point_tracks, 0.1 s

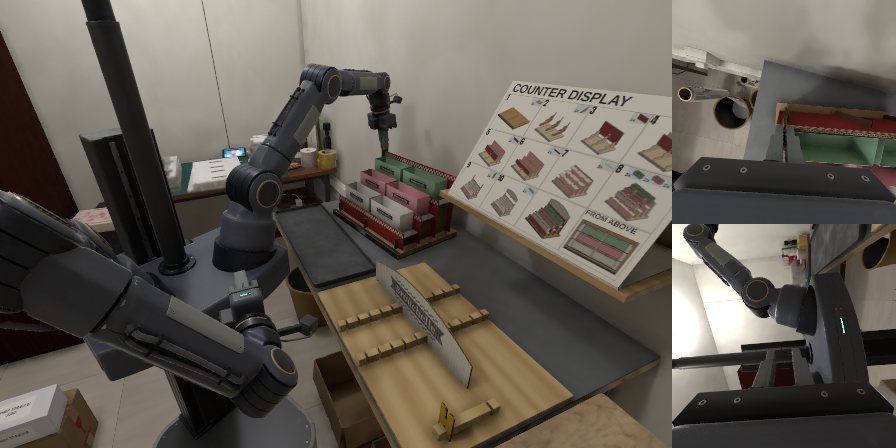R -176 112 638, -36 -43 83, 3 88 47, 22. L 182 -294 1279, 18 82 54, 51 39 -76, 3. Base. Camera 585, -4 -88 -47
0: (251.2, 326.7, 0.539)
1: (239.1, 273.7, 0.628)
2: (242.9, 291.7, 0.648)
10: (380.0, 112.7, 1.214)
11: (385.5, 145.3, 1.271)
12: (381.6, 143.9, 1.288)
base: (0.000, 0.000, 0.000)

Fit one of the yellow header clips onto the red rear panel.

0: (251.1, 326.8, 0.539)
1: (239.1, 273.8, 0.628)
2: (242.8, 291.8, 0.648)
10: (379.9, 112.7, 1.215)
11: (386.3, 145.6, 1.267)
12: (380.5, 143.6, 1.293)
